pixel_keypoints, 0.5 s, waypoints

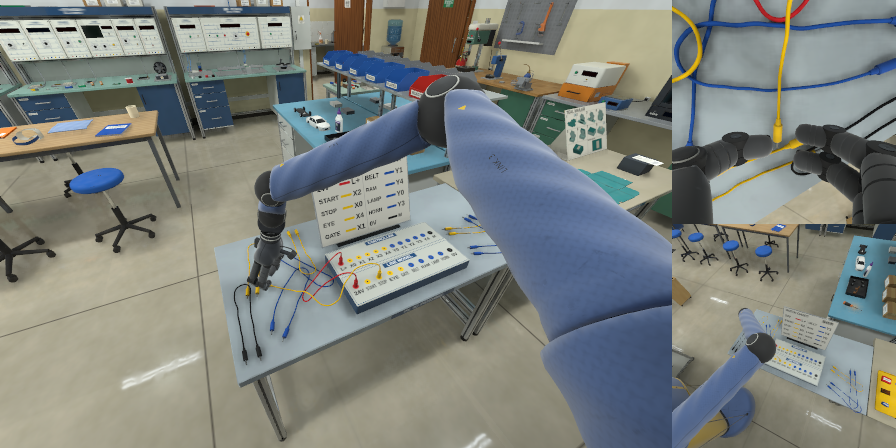R -227 181 908, -19 79 58, -33 50 -80, 22, tips 0 -23 158, 15 21 160, -15 21 160. Base. Head -5 38. Camera 752, 0 -78 -62

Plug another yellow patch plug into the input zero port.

R435553535435587528431596538t500500500i500500500m500500500 B500500500
